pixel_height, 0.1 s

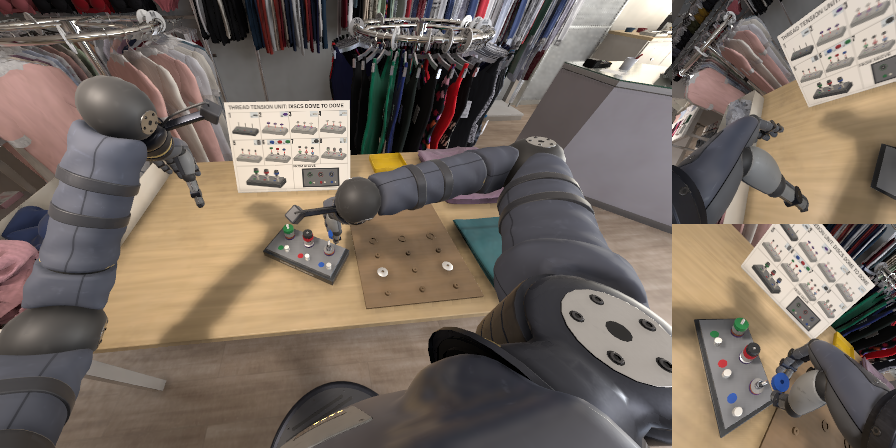R -5 433 365, 0 100 0, -24 0 97, 24, tips 15 26 124, 23 65 126, 7 65 126, -10 40 64, -21 40 58. L -305 306 391, 0 100 0, 47 0 -88, 96, tips 15 12 123, 21 -106 124, 4 -106 125, -13 -107 122, -28 -104 102. Base. Camera 544, 0 74 67, 100 0 0

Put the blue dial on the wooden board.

R343229108500500500496t499502500i500499500m500499499r500500500l500500500 L196185237 B500500500
